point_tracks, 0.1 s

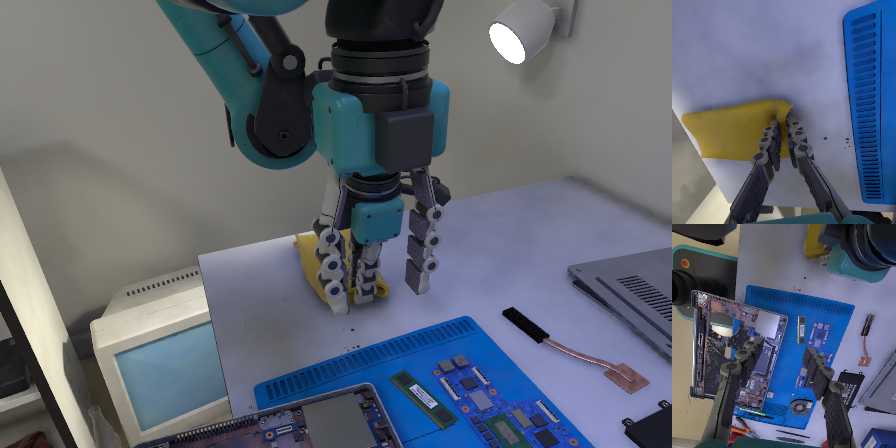R 35 47 401, 4 87 49, 94 -20 28, 60. L 33 81 632, -3 77 64, 32 61 -72, 8. Camera 403, -4 -87 -49
0: (378.5, 141.4, 0.342)
1: (332.3, 290.6, 0.390)
2: (420.3, 268.2, 0.412)
10: (366.4, 213.0, 0.556)
11: (363.9, 292.3, 0.622)
12: (356.2, 277.0, 0.643)

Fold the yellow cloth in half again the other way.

0: (378.7, 141.4, 0.342)
1: (332.4, 290.6, 0.390)
2: (420.4, 268.1, 0.413)
10: (364.6, 213.7, 0.562)
11: (361.7, 290.8, 0.630)
12: (355.4, 278.2, 0.647)
